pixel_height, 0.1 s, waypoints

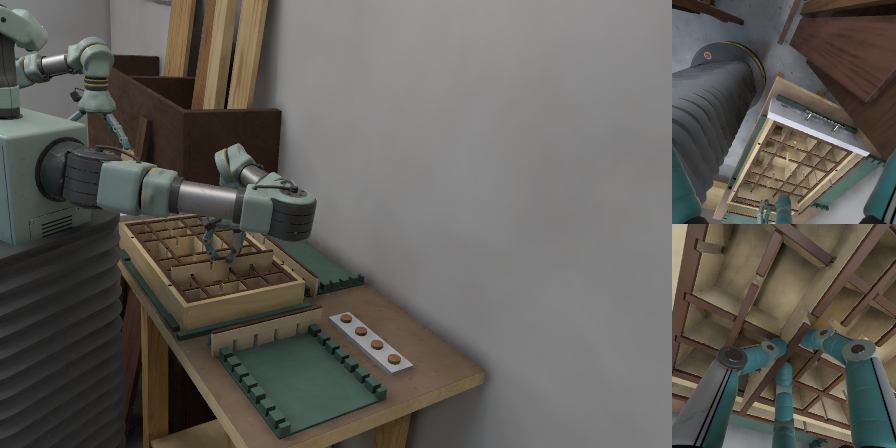R -197 615 1274, -2 100 2, -57 -3 82, 21, tips 0 -5 146, 21 13 146, -22 13 146. L -614 450 1577, 0 100 0, 0 0 100, 142, tips 0 109 127, 95 -55 129, -95 -55 129. Base. Camera 715, 4 37 93, 99 -11 0

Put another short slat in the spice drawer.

R227259094500500500485t500514492i498488497m502488497 L098142265500498500500t500500500i501499499m499499499 B500500500
